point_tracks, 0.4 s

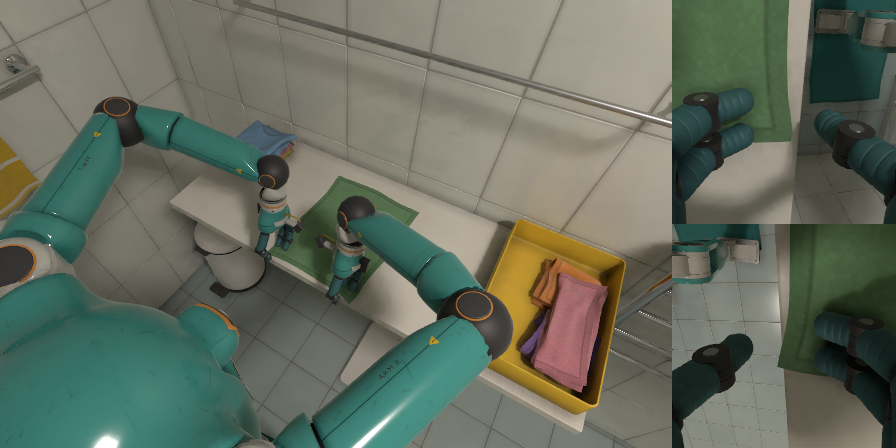R 15 153 872, -10 73 68, 53 -54 66, 35, tips 0 -27 145, 12 25 147, -12 25 146. L -151 64 946, -8 73 68, -53 55 -65, 35, tips 0 27 145, 12 -25 146, -12 -26 146. Base. Camera 1667, -2 -61 -79
0: (348.0, 254.7, 0.791)
1: (335.1, 298.0, 0.854)
2: (347.5, 282.2, 0.891)
3: (0.000, -0.027, 0.145)
4: (0.012, 0.025, 0.147)
5: (-0.012, 0.025, 0.146)
10: (272.6, 212.7, 0.865)
11: (267.0, 255.6, 0.928)
12: (281.0, 242.4, 0.964)
13: (0.000, 0.027, 0.145)
14: (0.012, -0.025, 0.146)
15: (-0.012, -0.026, 0.146)
base: (0.000, 0.000, 0.000)

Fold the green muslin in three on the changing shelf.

0: (345.6, 258.6, 0.786)
1: (332.6, 302.0, 0.849)
2: (345.3, 285.9, 0.885)
3: (0.000, -0.026, 0.145)
4: (0.012, 0.026, 0.147)
5: (-0.012, 0.026, 0.147)
10: (268.7, 217.4, 0.858)
11: (263.0, 260.4, 0.921)
12: (277.5, 247.0, 0.957)
13: (0.000, 0.026, 0.145)
14: (0.012, -0.026, 0.147)
15: (-0.012, -0.025, 0.146)
